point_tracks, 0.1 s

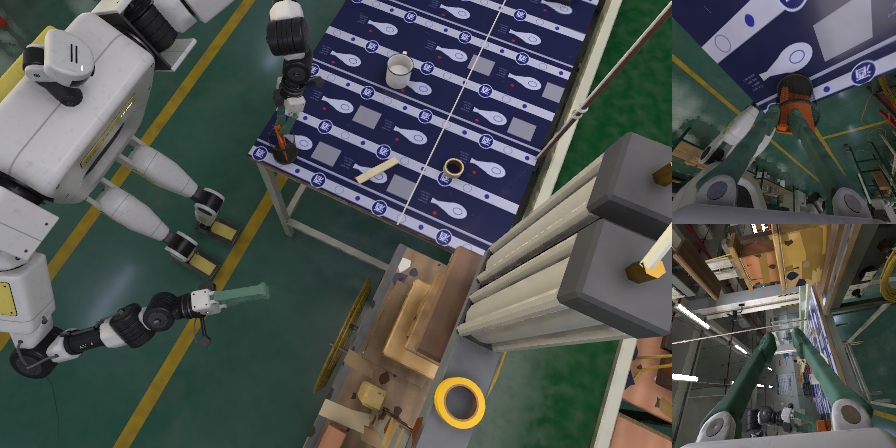R -183 168 1043, 98 -19 5, 1 33 95, 26. L -161 -295 1274, -26 44 86, 40 86 -32, 14. Camera 1223, -1 -33 -95
0: (213.3, 300.1, 1.037)
1: (259.8, 288.9, 1.021)
2: (263.1, 292.1, 1.065)
10: (288.4, 98.4, 1.171)
11: (283.9, 130.3, 1.269)
12: (279.9, 121.4, 1.280)

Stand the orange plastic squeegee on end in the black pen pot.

0: (213.3, 300.1, 1.037)
1: (259.8, 288.9, 1.021)
2: (263.1, 292.2, 1.064)
10: (288.4, 98.4, 1.171)
11: (283.1, 128.4, 1.271)
12: (280.7, 123.3, 1.278)
